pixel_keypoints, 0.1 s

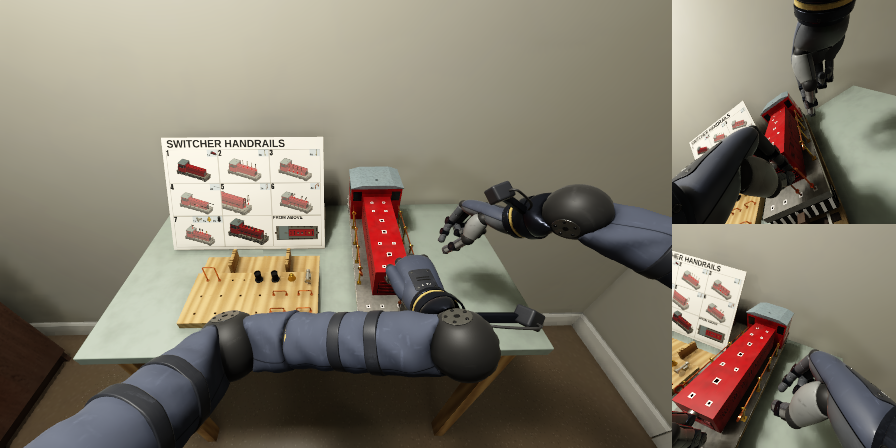R 220 36 567, -42 66 62, -2 -69 72, 4, tips 15 32 125, 16 60 125, 6 43 74, -10 40 66, -21 39 59. L 139 119 527, 0 43 90, 12 90 -43, 0, tips 15 -39 125, 17 -52 126, 6 -43 66, -10 -41 59, -22 -40 53. Base. Camera 1374, 0 -76 -65

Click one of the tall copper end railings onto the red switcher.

R653462500t500500499i500500500m500500499r500500500l500500500 L592567504t501492498i501506498m500500500r500500500l500500500 B500500500
